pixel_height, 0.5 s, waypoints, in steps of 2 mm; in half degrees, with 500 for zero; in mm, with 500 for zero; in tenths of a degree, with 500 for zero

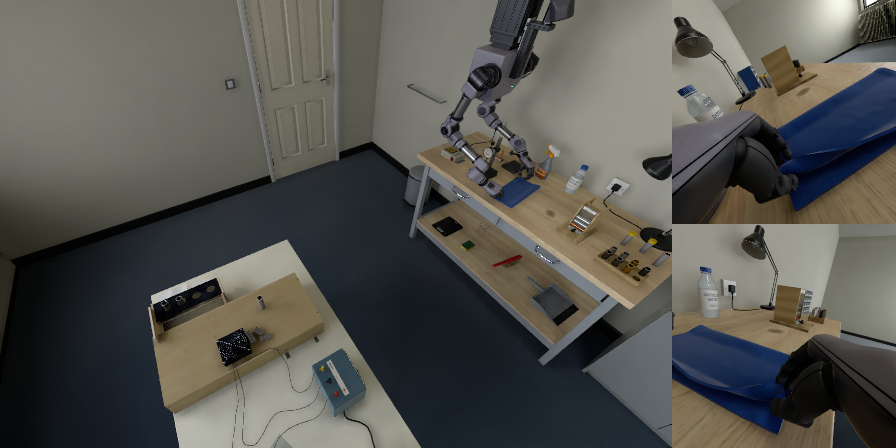R 999 1263 1517, 49 85 18, 65 -22 -73, 20, tips 15 29 124, 22 64 125, 5 64 125, -11 40 66, -27 38 60. L 1236 1263 1692, -6 96 -27, -52 20 83, 20, tips 15 -29 125, 22 -64 125, 5 -64 125, -11 -40 66, -27 -37 60. Base. Camera 2192, -1 71 71, 100 1 0

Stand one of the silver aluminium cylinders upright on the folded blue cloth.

R496194464513500511519t500489500i501511500m500511500r500501500l500500500 L522177463513500510519t500511500i501489500m500489500r500500500l500500499 B500500500
